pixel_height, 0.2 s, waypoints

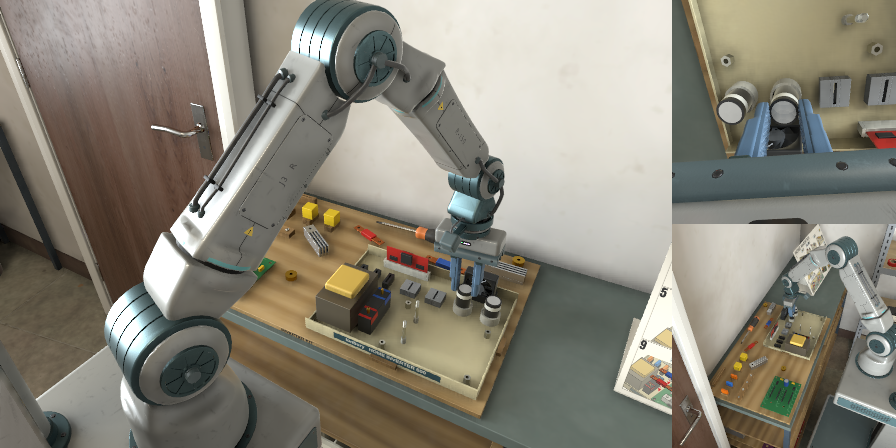R 221 628 691, 3 100 -8, -86 7 50, 26. Base. Camera 702, -1 57 82, 100 2 0

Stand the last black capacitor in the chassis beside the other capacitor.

R464287068501499500475 B500500500
